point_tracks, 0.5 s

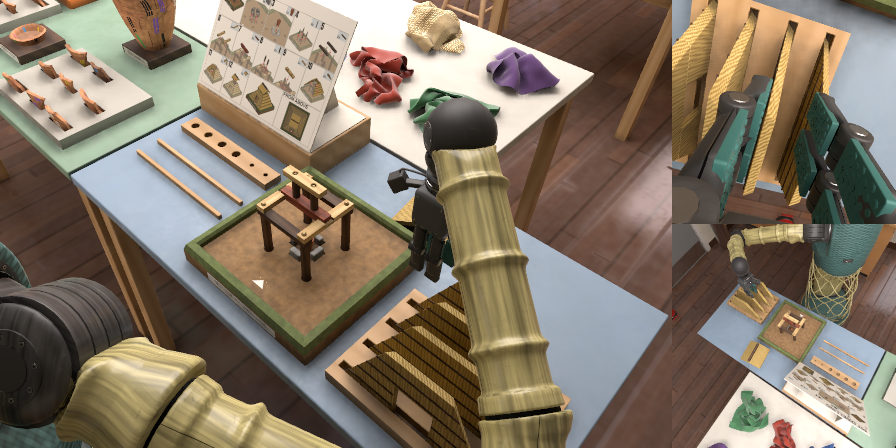R 148 50 866, -1 69 72, 70 -51 50, 30. Base. Camera 877, 0 -70 -72
0: (445.0, 198.6, 0.780)
1: (422.7, 265.3, 0.854)
2: (442.9, 247.5, 0.879)
base: (0.000, 0.000, 0.000)

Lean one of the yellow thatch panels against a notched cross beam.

0: (508.9, 247.0, 0.736)
1: (480.1, 313.3, 0.810)
2: (499.6, 293.1, 0.835)
